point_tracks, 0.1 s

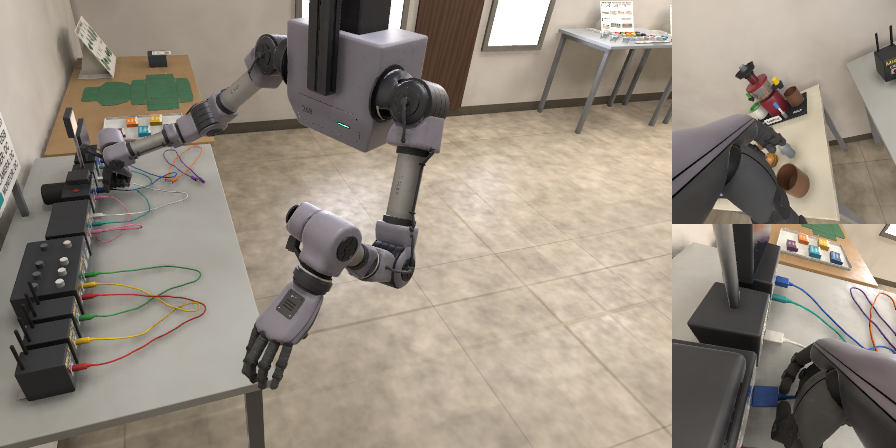R -781 -107 1591, -31 92 24, -4 -26 96, 0, tips 16 35 108, 22 58 109, 5 44 74, -11 40 66, -27 38 59. L -99 218 788, -6 82 57, 68 -38 62, 96, tips 15 12 123, 26 -106 124, 5 -106 125, -16 -106 122, -40 -102 103. Base. Camera 897, 6 -82 -57
0: (114.8, 158.6, 1.563)
1: (106.7, 192.5, 1.581)
2: (109.3, 191.3, 1.601)
3: (0.016, 0.035, 0.108)
4: (0.022, 0.058, 0.109)
5: (0.005, 0.044, 0.074)
6: (-0.011, 0.040, 0.066)
7: (-0.027, 0.038, 0.059)
10: (276.2, 299.9, 0.720)
11: (301.6, 332.8, 0.824)
12: (249.8, 370.8, 0.752)
13: (0.015, 0.012, 0.123)
14: (0.026, -0.106, 0.124)
15: (0.005, -0.106, 0.125)
16: (-0.016, -0.106, 0.122)
17: (-0.040, -0.102, 0.103)
base: (0.000, 0.000, 0.000)

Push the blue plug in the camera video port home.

0: (114.4, 158.8, 1.561)
1: (106.2, 192.6, 1.580)
2: (108.8, 191.5, 1.599)
3: (0.017, 0.041, 0.105)
4: (0.021, 0.052, 0.106)
5: (0.005, 0.044, 0.071)
6: (-0.011, 0.040, 0.063)
7: (-0.027, 0.038, 0.057)
10: (276.1, 299.9, 0.720)
11: (301.5, 332.7, 0.824)
12: (249.8, 370.7, 0.752)
14: (0.026, -0.105, 0.124)
